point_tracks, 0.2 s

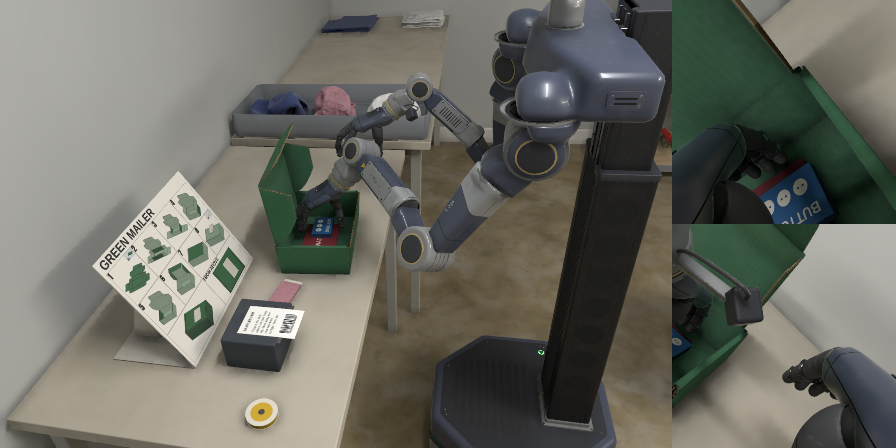R 65 -190 1479, -19 82 55, -98 -13 -15, 96, tips 15 -9 124, 21 101 126, 4 103 126, -13 104 121, -28 103 103. L -36 -2 1408, 7 83 56, 99 0 -14, 83, tips 14 3 125, 21 -95 126, 4 -95 125, -13 -96 122, -28 -96 106. Base. Camera 812, -8 -83 -56
0: (368.6, 112.6, 1.413)
1: (379.4, 156.5, 1.487)
2: (337.9, 150.3, 1.470)
3: (0.015, -0.009, 0.124)
4: (0.021, 0.101, 0.126)
5: (0.004, 0.103, 0.126)
6: (-0.013, 0.104, 0.121)
7: (-0.028, 0.103, 0.103)
10: (316.8, 182.0, 1.341)
11: (340.7, 222.3, 1.401)
12: (301.6, 222.1, 1.415)
13: (0.014, 0.003, 0.125)
14: (0.021, -0.095, 0.126)
15: (0.004, -0.095, 0.125)
16: (-0.013, -0.096, 0.122)
17: (-0.028, -0.096, 0.106)
base: (0.000, 0.000, 0.000)

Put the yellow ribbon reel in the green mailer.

4: (0.021, 0.103, 0.126)
7: (-0.028, 0.103, 0.104)
10: (315.9, 178.3, 1.334)
11: (340.3, 219.0, 1.393)
12: (300.3, 218.9, 1.407)
13: (0.015, 0.003, 0.125)
14: (0.021, -0.096, 0.126)
15: (0.004, -0.096, 0.125)
16: (-0.013, -0.097, 0.122)
17: (-0.028, -0.097, 0.106)
